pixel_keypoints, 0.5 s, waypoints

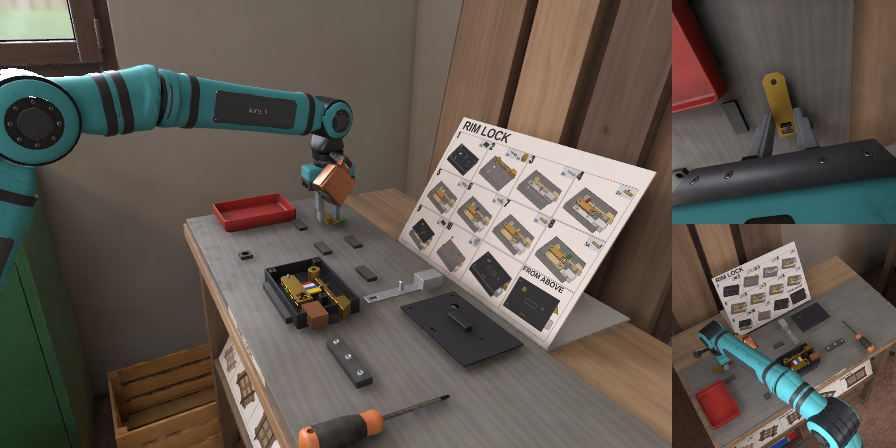R -18 -21 1118, 0 91 41, 90 -18 39, 27. Camera 478, 0 -91 -41

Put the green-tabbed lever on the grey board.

R491412503479490500503483505
